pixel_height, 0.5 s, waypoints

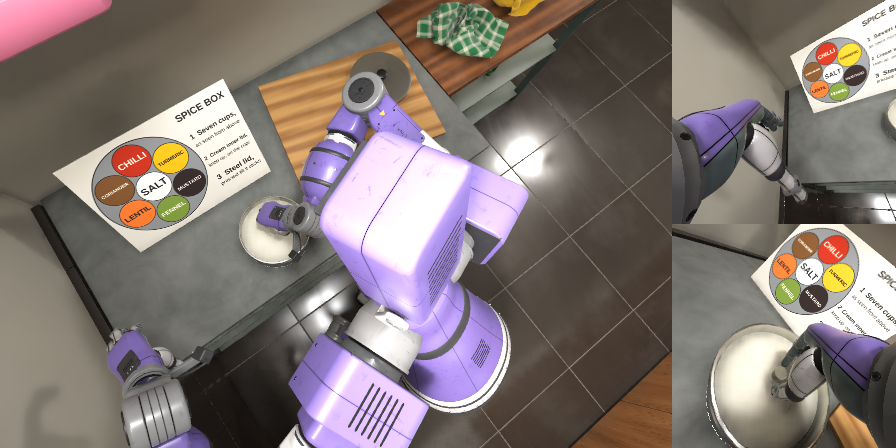R -110 996 247, 0 100 -1, -90 0 44, 19, tips 15 24 125, 15 71 126, 7 45 71, -10 41 64. L -278 735 -42, 0 100 0, 84 0 -54, 96, tips 15 12 123, 21 -106 124, 4 -106 125, -13 -107 122. Base. Camera 1060, 5 97 25, 100 -5 0

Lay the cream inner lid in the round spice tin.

R274227069500500500510t500492500i500508499m500499503r500500501
